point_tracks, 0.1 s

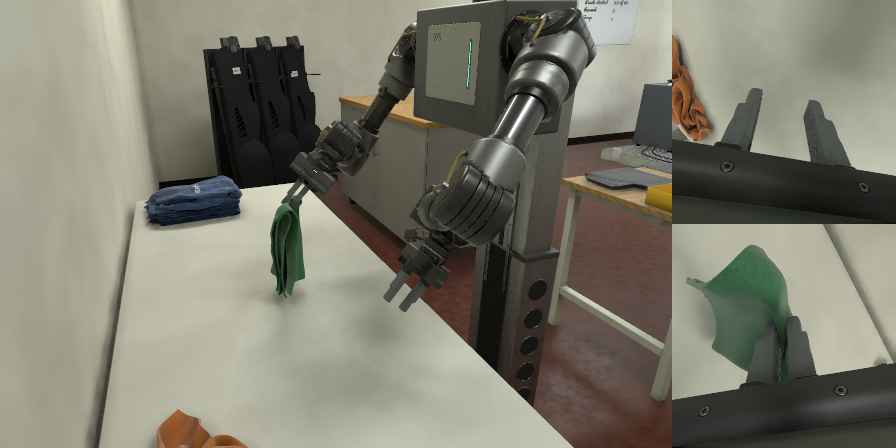R -120 -54 1189, -65 75 15, -76 -64 -7, 8. L 134 168 1031, -59 80 9, 74 50 46, 40. Base. Camera 1446, -2 -93 -36
0: (318.1, 165.2, 1.171)
1: (291.9, 205.2, 1.190)
2: (283.4, 198.0, 1.188)
10: (429.7, 256.3, 1.020)
11: (405.3, 305.5, 1.045)
12: (386.7, 293.9, 1.017)
base: (0.000, 0.000, 0.000)

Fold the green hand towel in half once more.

0: (313.2, 161.0, 1.180)
1: (284.8, 199.2, 1.195)
2: (277.5, 192.7, 1.191)
10: (429.7, 256.3, 1.020)
11: (405.4, 305.5, 1.045)
12: (386.8, 293.9, 1.017)
